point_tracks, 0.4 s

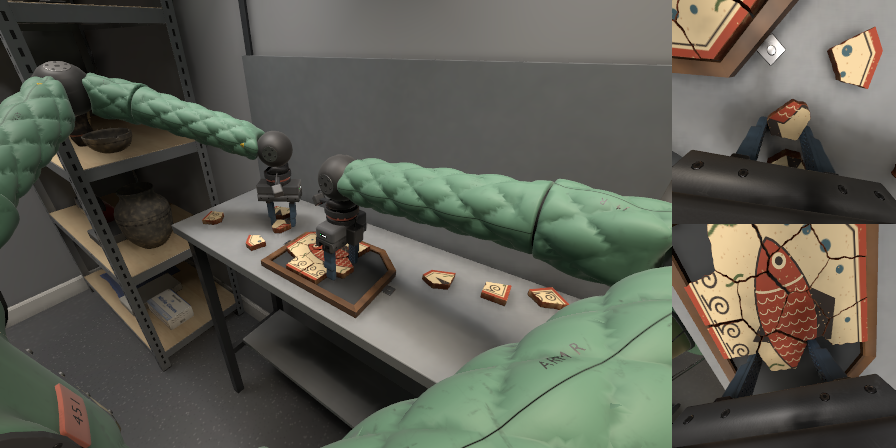R 15 92 710, 2 86 51, 65 -40 64, 65. L -148 -7 899, 2 86 51, -100 -3 8, 46. Base. Camera 1286, -2 -86 -51
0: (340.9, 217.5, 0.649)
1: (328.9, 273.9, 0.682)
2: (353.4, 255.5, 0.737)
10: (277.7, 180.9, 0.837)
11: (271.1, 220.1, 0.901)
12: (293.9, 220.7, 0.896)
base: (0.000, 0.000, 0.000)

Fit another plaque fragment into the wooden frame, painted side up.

0: (342.3, 207.7, 0.635)
1: (330.0, 265.6, 0.670)
2: (355.1, 247.4, 0.724)
10: (277.2, 169.2, 0.819)
11: (272.3, 210.1, 0.883)
12: (292.0, 210.7, 0.877)
